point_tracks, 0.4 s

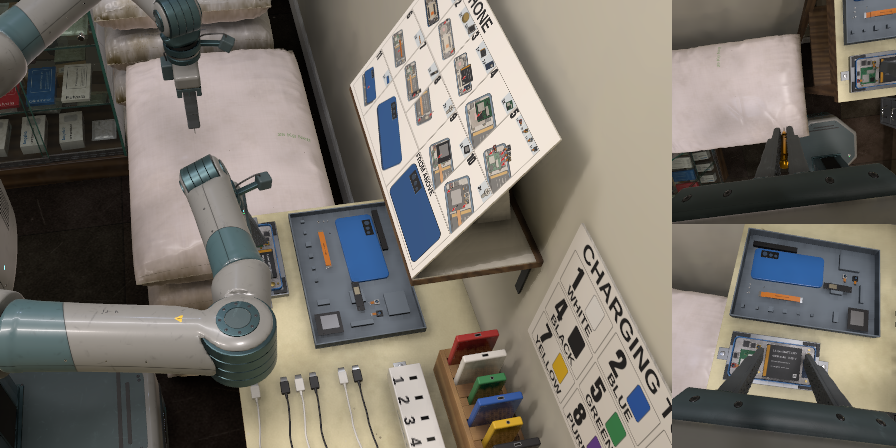R -145 65 1439, 29 54 79, 20 78 -60, 74. L -297 -218 1524, -5 62 79, 22 77 -60, 10. Base. Camera 1219, 5 -62 -79
0: (236.8, 223.5, 1.344)
1: (257.9, 237.4, 1.467)
2: (264.4, 275.9, 1.411)
10: (185.6, 73.4, 1.430)
11: (192.9, 123.3, 1.515)
12: (191.5, 113.2, 1.533)
base: (0.000, 0.000, 0.000)

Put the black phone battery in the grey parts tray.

0: (236.8, 226.6, 1.351)
1: (257.8, 240.3, 1.474)
2: (264.3, 278.6, 1.417)
10: (185.6, 73.3, 1.430)
11: (192.7, 121.6, 1.518)
12: (191.7, 114.9, 1.530)
